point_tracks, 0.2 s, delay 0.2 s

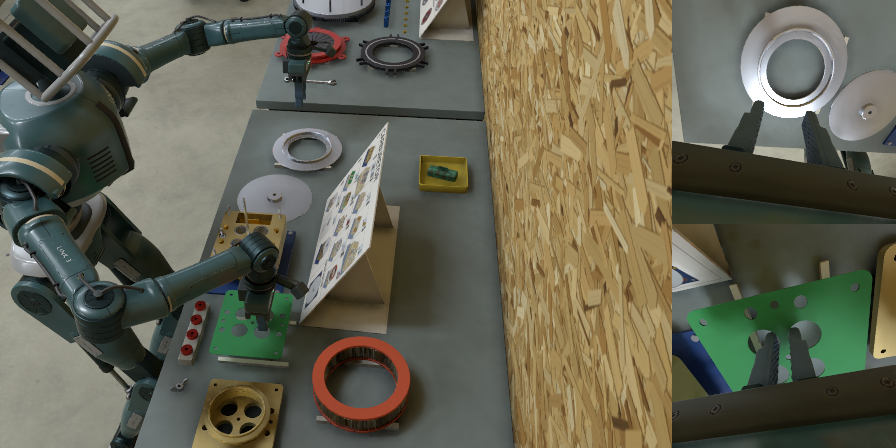R -152 204 1438, -3 73 69, -11 68 -72, 13. L -98 -347 1901, -1 84 55, -10 54 -83, 43. Base. Camera 2019, -1 -73 -68
0: (259.9, 282.3, 1.355)
1: (264.2, 314.2, 1.450)
2: (261.3, 326.7, 1.426)
10: (298.7, 55.8, 1.836)
11: (298.0, 102.3, 1.875)
12: (301.4, 93.4, 1.928)
base: (0.000, 0.000, 0.000)

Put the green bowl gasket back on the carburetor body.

0: (255.0, 255.2, 1.326)
1: (259.5, 290.1, 1.419)
2: (256.7, 301.4, 1.397)
